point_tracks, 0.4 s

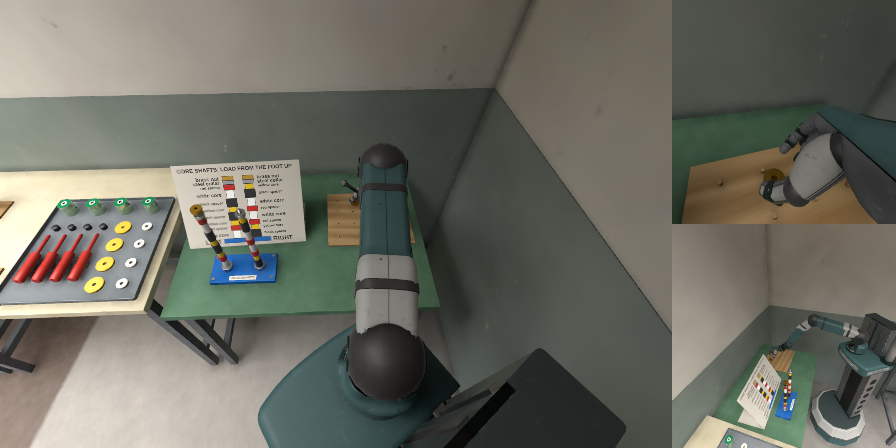R 78 -111 1188, -42 27 87, 62 -61 49, 27, tips 15 18 124, 15 76 126, 7 44 74. Base. Head -36 52. Camera 1645, 0 -62 -78
0: (370.8, 183.2, 1.084)
1: (351.4, 198.3, 1.177)
2: (358.5, 191.5, 1.200)
3: (0.015, 0.018, 0.124)
4: (0.015, 0.076, 0.126)
5: (0.007, 0.044, 0.074)
base: (0.000, 0.000, 0.000)
head: (-0.621, 0.902)

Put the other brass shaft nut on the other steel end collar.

0: (369.9, 189.9, 1.112)
1: (351.0, 204.1, 1.205)
2: (357.9, 197.4, 1.227)
3: (0.016, 0.018, 0.124)
4: (0.015, 0.077, 0.126)
